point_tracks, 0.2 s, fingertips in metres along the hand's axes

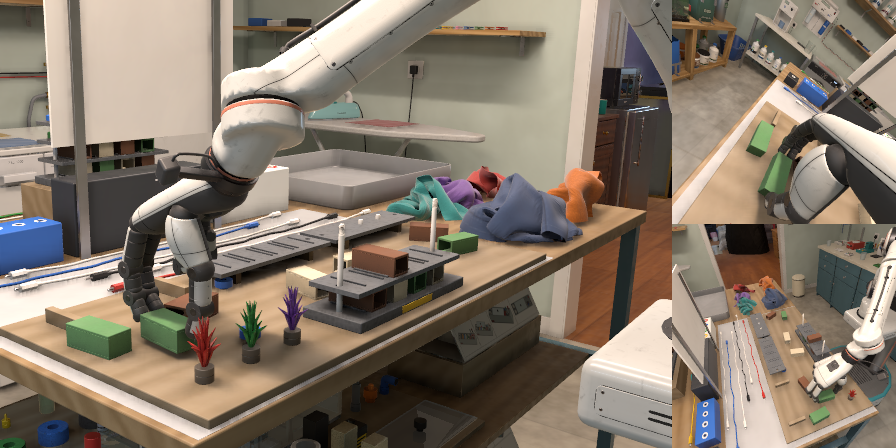R -201 110 943, -4 97 23, -75 -18 64, 70, tips 22 22 176, 34 113 178, 9 113 178, -14 58 86, -30 57 77. Base. Camera 1233, 3 -97 -23
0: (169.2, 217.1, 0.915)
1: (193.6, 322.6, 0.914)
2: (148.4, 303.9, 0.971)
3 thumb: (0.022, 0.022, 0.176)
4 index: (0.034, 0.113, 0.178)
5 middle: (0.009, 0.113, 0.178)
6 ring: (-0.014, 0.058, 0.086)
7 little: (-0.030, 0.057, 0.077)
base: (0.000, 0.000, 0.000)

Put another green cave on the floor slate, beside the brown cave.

0: (168.4, 203.1, 0.912)
1: (189.0, 307.5, 0.916)
2: (151.3, 292.5, 0.963)
3 thumb: (0.022, 0.042, 0.174)
4 index: (0.033, 0.103, 0.177)
5 middle: (0.009, 0.102, 0.176)
6 ring: (-0.014, 0.059, 0.082)
7 little: (-0.030, 0.058, 0.074)
